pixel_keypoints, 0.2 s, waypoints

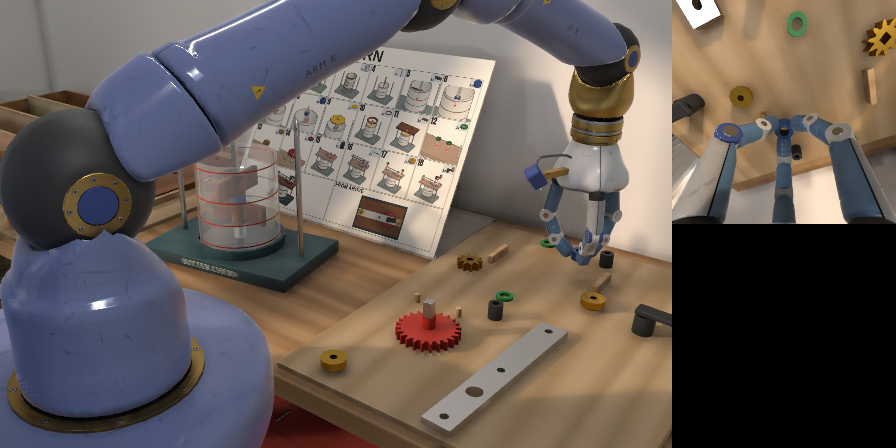R 319 33 970, 1 92 39, 6 -39 92, 17, tips 0 -15 147, 14 9 146, -15 9 146. Base. Camera 475, -1 -92 -39

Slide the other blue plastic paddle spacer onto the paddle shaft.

R754387493744525501740514487t500506498i493496497m507496497 B500500500
